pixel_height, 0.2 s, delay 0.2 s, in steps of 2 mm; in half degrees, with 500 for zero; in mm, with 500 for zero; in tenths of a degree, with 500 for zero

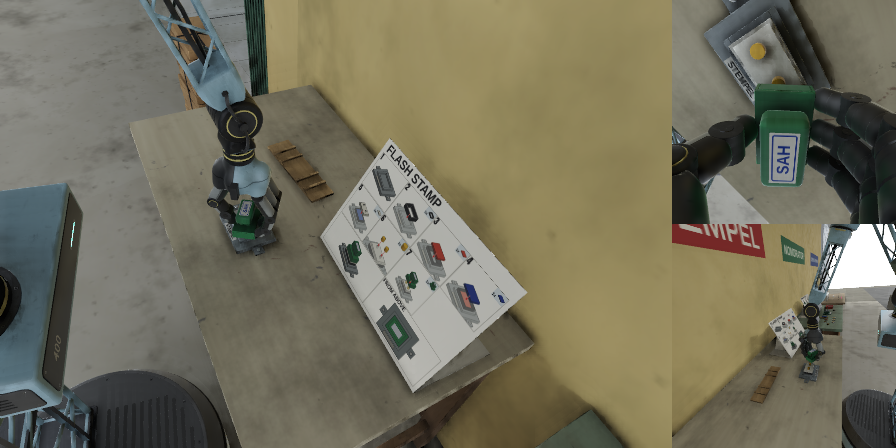R -145 719 641, 0 100 0, 100 0 -9, 44, tips 0 -35 175, 30 32 178, 0 32 178, -30 33 178. Base. Camera 1616, 6 75 66, 100 -8 0

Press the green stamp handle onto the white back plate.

R244205449501457500485t500523492i500486496m500486496r500487497 B500500500
